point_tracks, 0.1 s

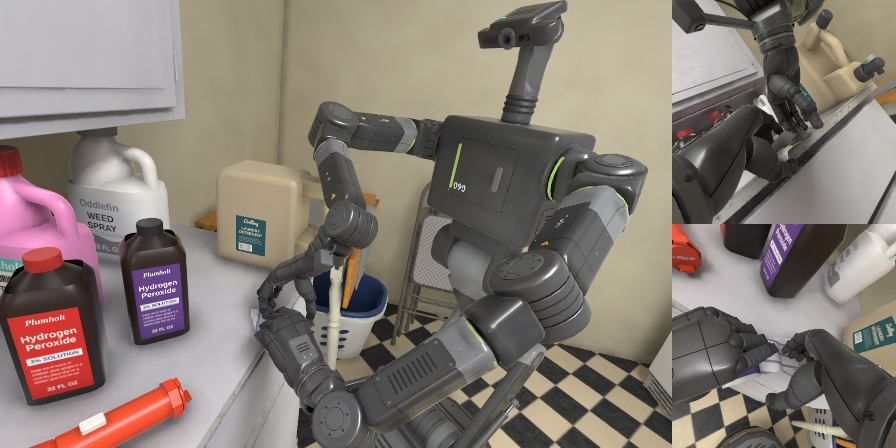R -92 175 655, -7 94 32, -97 -14 21, 69, tips 15 4 125, 21 89 125, 4 88 125, -12 90 122, -28 92 108. L -107 199 617, -54 22 81, 25 96 -10, 23, tips 15 -20 124, 15 -73 125, 6 -43 74, -10 -40 66, -21 -39 60. Camera 1349, 11 -92 -38
0: (288.3, 257.4, 0.616)
1: (308.9, 319.2, 0.646)
2: (265.1, 310.0, 0.664)
3: (0.015, 0.004, 0.125)
4: (0.021, 0.089, 0.125)
5: (0.004, 0.088, 0.125)
6: (-0.012, 0.090, 0.122)
7: (-0.028, 0.092, 0.108)
10: (307.7, 336.3, 0.520)
11: (278.7, 345.2, 0.615)
12: (273.2, 321.4, 0.619)
13: (0.015, -0.020, 0.124)
14: (0.015, -0.073, 0.125)
15: (0.006, -0.043, 0.074)
16: (-0.010, -0.040, 0.066)
17: (-0.021, -0.039, 0.060)

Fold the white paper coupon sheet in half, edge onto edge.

0: (287.4, 259.6, 0.614)
1: (309.3, 320.4, 0.646)
2: (265.7, 311.6, 0.665)
4: (0.021, 0.090, 0.126)
5: (0.005, 0.087, 0.125)
6: (-0.012, 0.089, 0.122)
10: (307.6, 336.4, 0.520)
11: (278.6, 345.3, 0.615)
12: (273.1, 321.4, 0.619)
17: (-0.021, -0.039, 0.059)
